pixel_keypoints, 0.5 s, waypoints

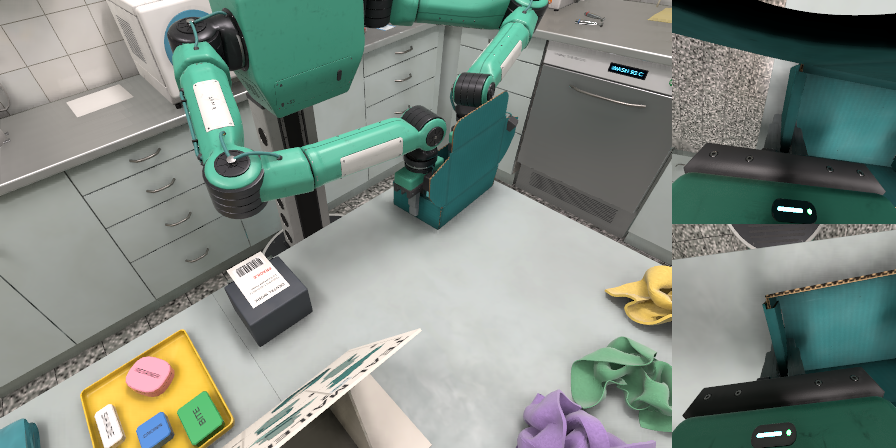R 189 -38 889, 9 72 68, 75 -50 43, 10. L 342 -144 987, 16 76 63, -75 51 -43, 9. Camera 625, -10 -72 -68

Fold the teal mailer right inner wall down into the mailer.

R582413503576480505582473501 L633353500627419502632414498
